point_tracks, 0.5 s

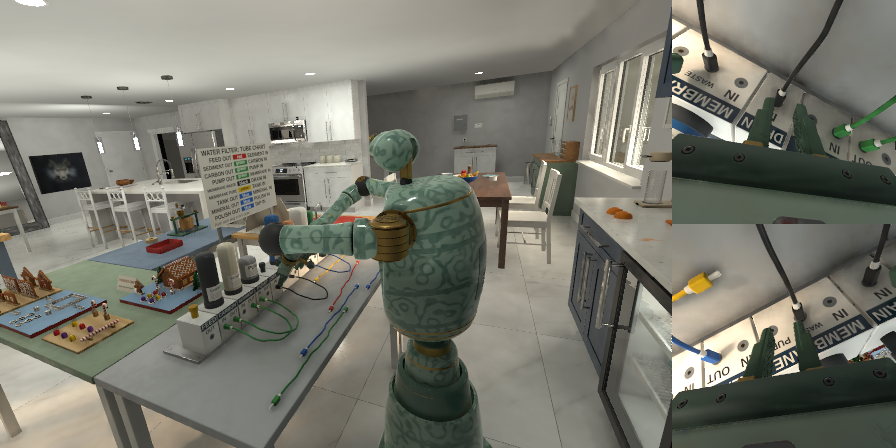R -167 190 1420, -46 83 31, -52 3 -86, 24. L -220 232 1290, -33 74 58, -27 51 -81, 24. Base. Camera 654, -8 -96 -27
0: (309.7, 243.5, 1.383)
1: (301.1, 264.4, 1.439)
2: (295.1, 265.8, 1.401)
10: (288.4, 259.9, 1.220)
11: (279.1, 283.3, 1.272)
12: (283.5, 276.2, 1.308)
base: (0.000, 0.000, 0.000)

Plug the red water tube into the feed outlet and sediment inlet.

0: (321.3, 233.2, 1.409)
1: (316.0, 253.0, 1.480)
2: (308.6, 254.1, 1.450)
10: (300.3, 253.5, 1.208)
11: (289.3, 280.6, 1.236)
12: (290.2, 273.9, 1.275)
